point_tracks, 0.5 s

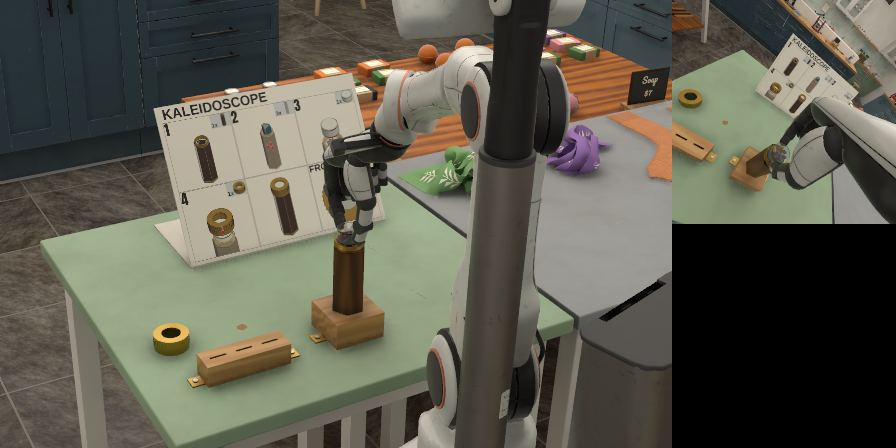R 21 3 1803, -2 89 46, -48 -41 77, 21, tips 21 37 176, 22 94 178, 9 64 89, -14 60 80, -31 59 72. Camera 1043, 2 -88 -47
0: (350.1, 156.6, 1.747)
1: (354.7, 230.0, 1.787)
2: (342.1, 219.4, 1.819)
3: (0.021, 0.037, 0.176)
4: (0.022, 0.094, 0.178)
5: (0.009, 0.064, 0.089)
6: (-0.014, 0.060, 0.080)
7: (-0.031, 0.059, 0.072)

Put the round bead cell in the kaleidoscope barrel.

0: (349.9, 155.8, 1.746)
1: (352.1, 227.2, 1.792)
2: (344.3, 220.6, 1.812)
3: (0.022, 0.046, 0.175)
4: (0.023, 0.086, 0.176)
6: (-0.014, 0.061, 0.080)
7: (-0.030, 0.059, 0.073)
